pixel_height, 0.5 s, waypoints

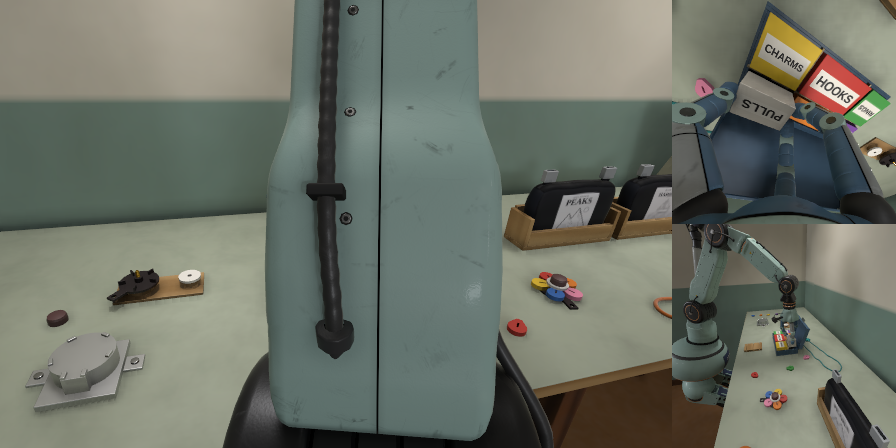R 58 310 584, -6 100 -1, -96 -6 -27, 45, tips 0 -62 147, 11 10 149, -11 10 149. Base. Camera 386, 2 44 90, 100 -4 0

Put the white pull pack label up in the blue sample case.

R361240070499499499485t500512500i498493498m502493498
